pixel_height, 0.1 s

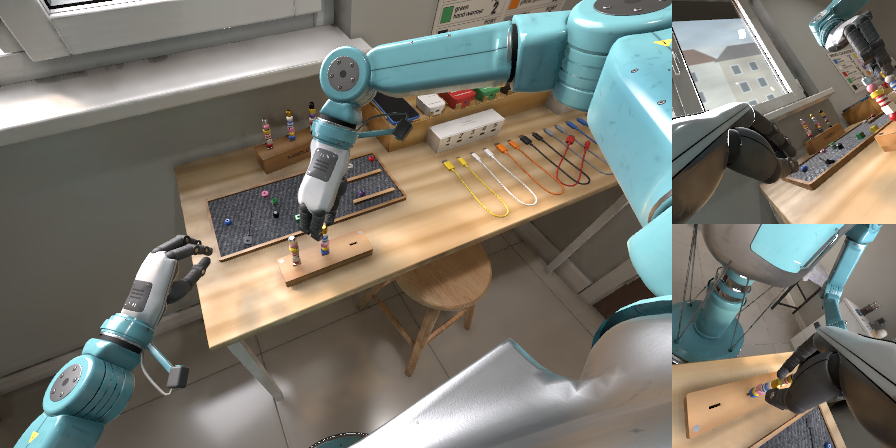R -19 421 310, -2 100 0, -46 -1 -89, 10, tips 15 29 125, 15 64 126, 7 44 74. L -223 467 279, 32 59 74, 0 78 -62, 2, tips 15 -38 124, 21 -55 125, 4 -56 125. Base. Camera 522, 0 80 60, 100 0 0

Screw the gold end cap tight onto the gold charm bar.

R323225101500497500499t500500500i500500500m500500500 L202256055500500500499t500500500i500500500m500500500 B500500500
